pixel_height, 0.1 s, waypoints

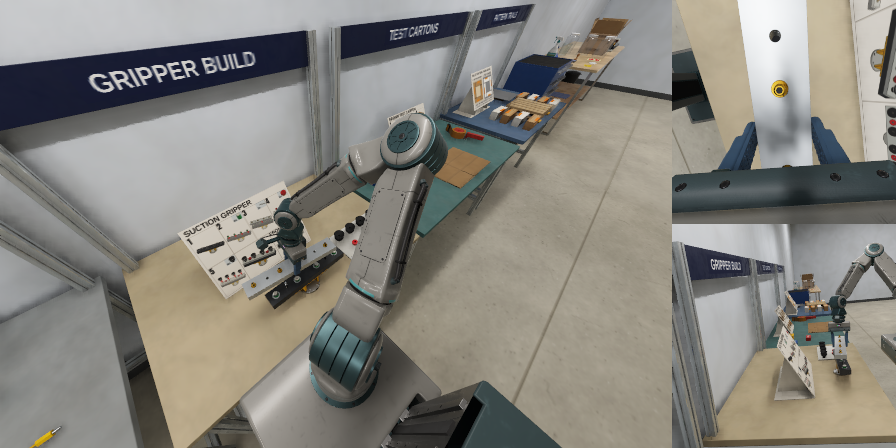R -148 648 419, -10 99 -8, -59 0 81, 56. Base. Camera 826, 0 73 68, 100 0 0

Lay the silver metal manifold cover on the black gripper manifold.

R304260156500488500490 B500500500
